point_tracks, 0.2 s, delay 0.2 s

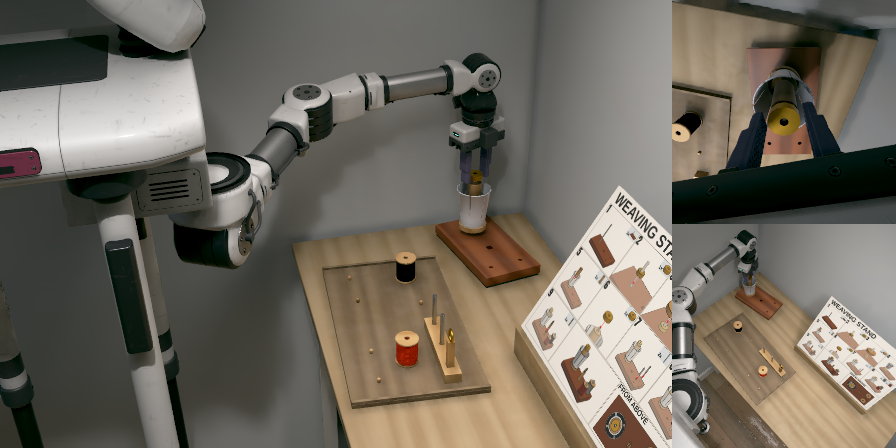R 291 -105 1830, 4 86 51, 83 -31 46, 40. Base. Camera 1857, -4 -86 -51
0: (476.8, 120.2, 1.769)
1: (463.1, 176.9, 1.816)
2: (484.8, 168.8, 1.844)
base: (0.000, 0.000, 0.000)

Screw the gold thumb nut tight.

0: (476.6, 120.3, 1.769)
1: (474.7, 179.6, 1.805)
2: (473.3, 166.4, 1.856)
